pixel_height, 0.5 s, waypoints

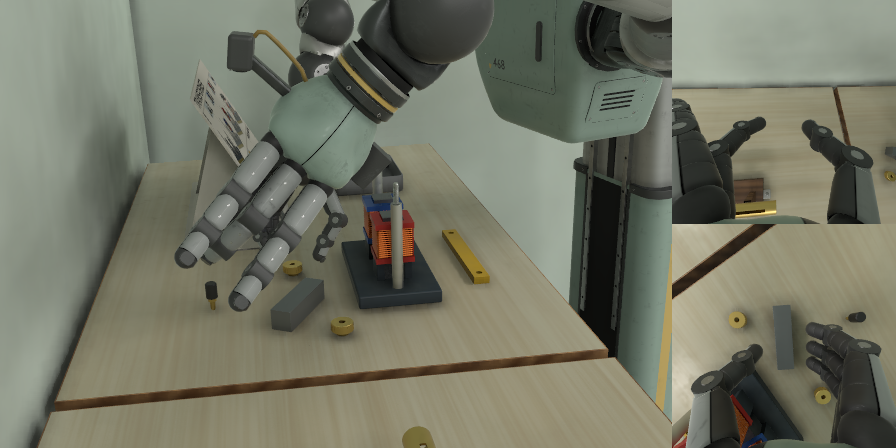R -73 418 1057, -16 94 -31, -92 -3 39, 50, tips 0 -34 144, 23 33 146, 0 33 146, -23 34 146. L -97 223 601, -72 70 0, 0 -1 100, 41, tips 0 30 144, 23 -101 130, 0 -29 146, -23 -102 130. Base. Camera 517, -2 34 94, 100 5 0

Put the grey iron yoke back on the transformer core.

R295252091500502501503t500498500i500501500m500501500r500501500 L224229295500500500501t500500500i500499499m500499500r500500500 B500500500
